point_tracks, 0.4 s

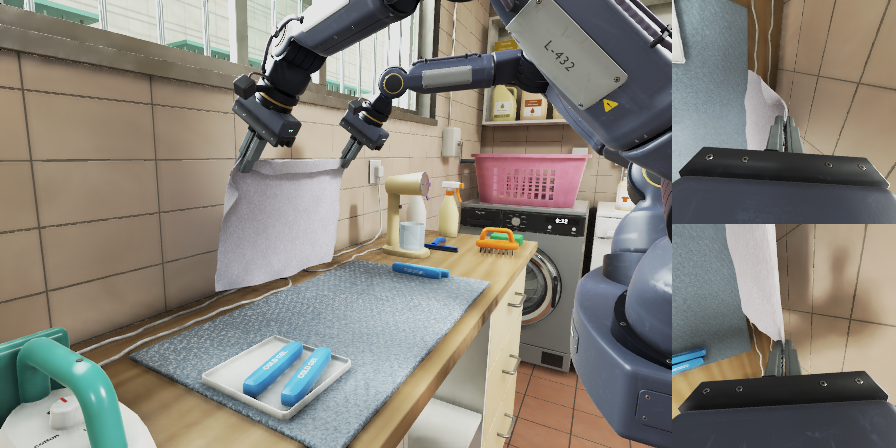R 21 -155 1018, -49 75 43, -70 -64 32, 3. L -163 -106 721, -49 75 44, -70 -64 32, 3. Base. Camera 305, 1 -99 -17
0: (368.5, 119.9, 0.966)
1: (346.4, 163.9, 1.015)
2: (340.0, 158.5, 1.022)
10: (271.8, 103.5, 0.669)
11: (239.2, 159.3, 0.724)
12: (247.4, 167.0, 0.717)
base: (0.000, 0.000, 0.000)

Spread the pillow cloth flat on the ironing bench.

0: (373.2, 139.7, 0.968)
1: (353.6, 184.4, 1.013)
2: (346.4, 179.1, 1.021)
10: (278.9, 132.0, 0.670)
11: (248.6, 188.7, 0.723)
12: (256.5, 195.5, 0.716)
